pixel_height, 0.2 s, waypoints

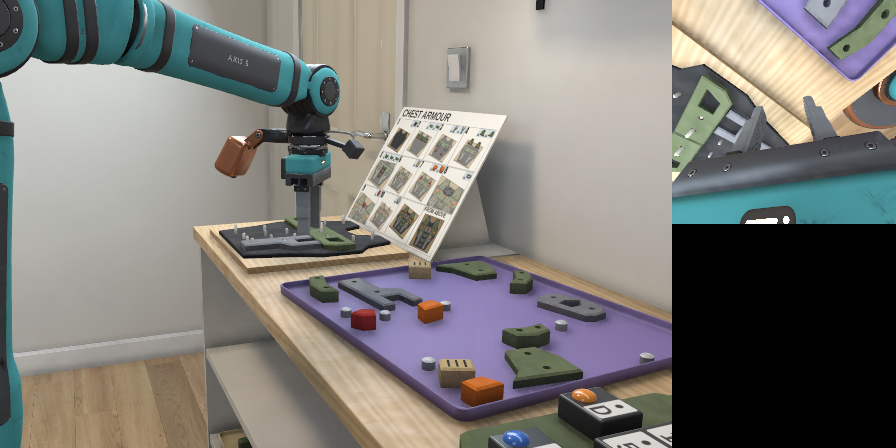R -46 244 1159, -1 100 0, -26 0 -97, 50. Base. Camera 333, 0 21 98, 100 0 0

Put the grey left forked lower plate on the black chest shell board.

R335232088499554500500 B500500500
